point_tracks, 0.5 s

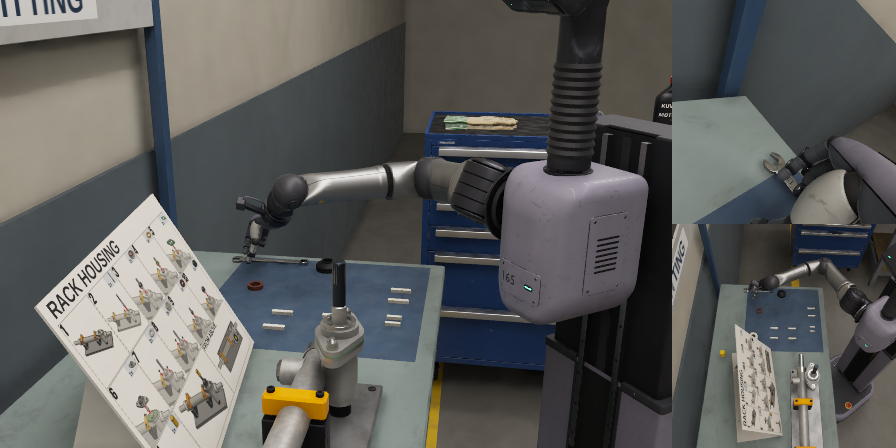R -188 64 1517, -37 91 20, -23 -30 93, 27, tips 13 12 105, 13 67 106, 6 37 63, -8 33 55. Base. Camera 572, -1 -95 -31
0: (266.1, 201.3, 1.493)
1: (247.8, 256.7, 1.495)
2: (245.2, 249.2, 1.539)
3: (0.013, 0.012, 0.105)
4: (0.013, 0.067, 0.106)
5: (0.006, 0.037, 0.063)
6: (-0.008, 0.033, 0.055)
base: (0.000, 0.000, 0.000)

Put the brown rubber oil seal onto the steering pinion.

0: (276.1, 210.8, 1.446)
1: (257.9, 268.5, 1.429)
2: (247.1, 261.3, 1.468)
3: (0.013, 0.011, 0.105)
5: (0.006, 0.036, 0.062)
6: (-0.008, 0.033, 0.056)
